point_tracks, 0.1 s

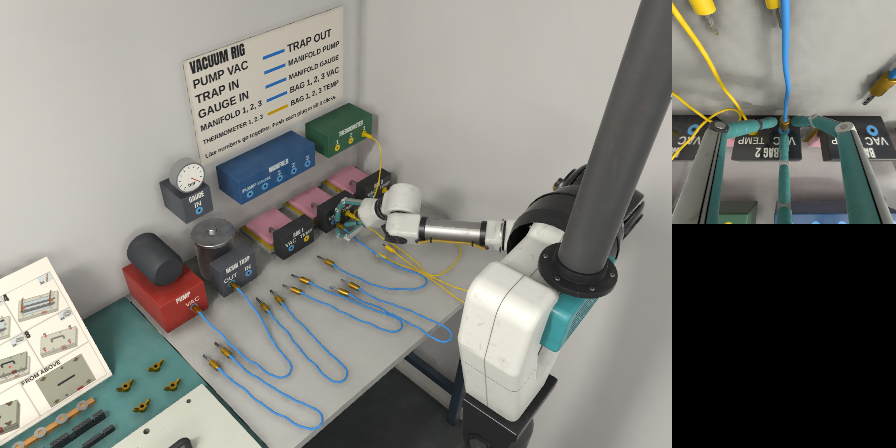R 15 1 1653, -52 19 83, -85 -4 -52, 23, tips 0 -19 199, 17 10 199, -14 8 198. Base. Camera 1101, 0 -77 -64
0: (363.9, 214.8, 1.553)
1: (346.7, 223.7, 1.664)
2: (333.7, 223.1, 1.642)
3: (0.000, -0.019, 0.199)
4: (0.017, 0.010, 0.199)
5: (-0.014, 0.008, 0.198)
base: (0.000, 0.000, 0.000)

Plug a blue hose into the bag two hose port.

0: (364.2, 215.1, 1.553)
1: (347.0, 223.8, 1.665)
2: (333.7, 223.2, 1.641)
3: (0.000, -0.018, 0.199)
4: (0.017, 0.009, 0.200)
5: (-0.016, 0.009, 0.199)
